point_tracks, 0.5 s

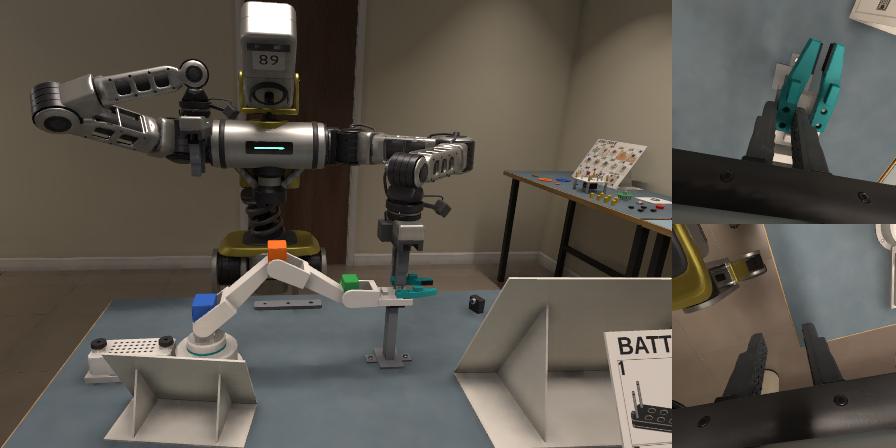R -316 -126 1034, -4 96 28, 8 28 -96, 35. L 122 103 873, -3 96 29, 14 29 -95, 15. Base. Camera 513, 4 -96 -28
0: (195.0, 114.9, 1.000)
1: (200.0, 166.4, 1.061)
2: (194.9, 170.4, 1.008)
10: (402.6, 216.4, 0.838)
11: (400.3, 279.5, 0.856)
12: (395.3, 272.3, 0.889)
base: (0.000, 0.000, 0.000)

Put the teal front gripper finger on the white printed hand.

0: (195.1, 114.8, 1.001)
1: (200.1, 166.4, 1.061)
2: (194.9, 170.4, 1.008)
10: (402.3, 222.3, 0.841)
11: (399.0, 283.3, 0.867)
12: (396.1, 279.1, 0.885)
